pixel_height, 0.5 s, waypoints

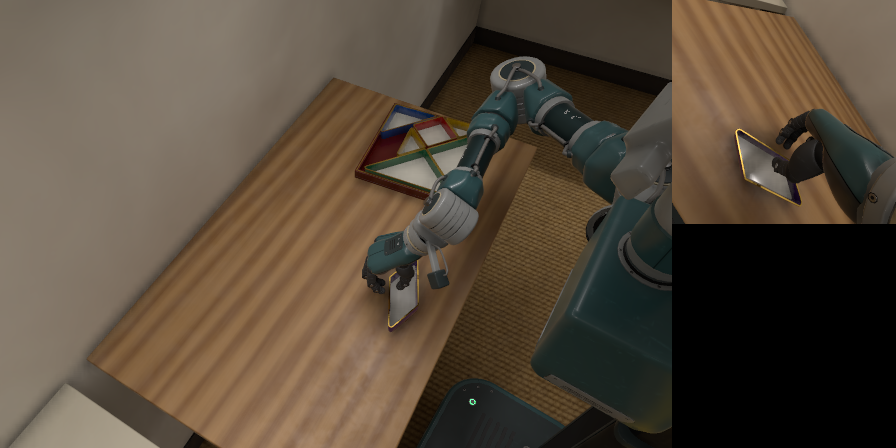R 79 859 473, 12 99 -1, -99 12 8, 20, tips 15 29 124, 24 65 125, 6 65 125, -10 40 66, -21 39 59. Camera 908, -2 81 59, 100 3 0

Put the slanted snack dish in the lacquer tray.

R389290027500500500501t500500500i500499500m500500500r500500500l500500500
